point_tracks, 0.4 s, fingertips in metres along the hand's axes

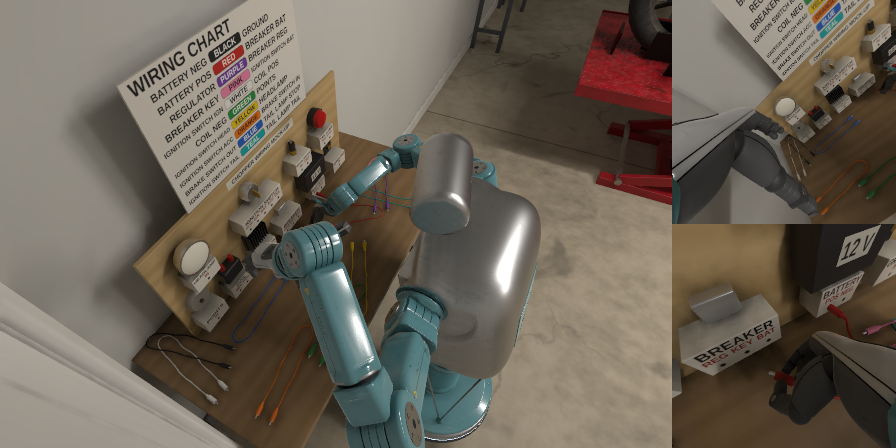R -92 17 1393, -48 81 34, -12 -45 89, 2, tips 18 34 106, 18 57 108, 6 44 66. L -105 109 748, 6 62 78, 87 35 -35, 96, tips 15 12 123, 21 -106 124, 4 -106 125. Base. Camera 1927, -6 -62 -78
0: (325.0, 200.2, 1.351)
1: (309.6, 229.2, 1.383)
2: (309.2, 226.4, 1.403)
3 thumb: (0.018, 0.034, 0.106)
4 index: (0.018, 0.057, 0.108)
5 middle: (0.006, 0.044, 0.066)
10: (268.3, 243.2, 0.654)
11: (305.9, 291.7, 0.727)
12: (256.8, 267.5, 0.768)
13 thumb: (0.015, 0.012, 0.123)
14 index: (0.021, -0.106, 0.124)
15 middle: (0.004, -0.106, 0.125)
base: (0.000, 0.000, 0.000)

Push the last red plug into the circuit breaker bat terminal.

0: (326.2, 199.1, 1.354)
1: (308.4, 227.0, 1.382)
2: (309.1, 225.1, 1.401)
3 thumb: (0.018, 0.035, 0.105)
4 index: (0.019, 0.053, 0.106)
5 middle: (0.006, 0.045, 0.066)
10: (268.4, 243.2, 0.654)
11: (306.0, 291.7, 0.727)
12: (256.8, 267.6, 0.768)
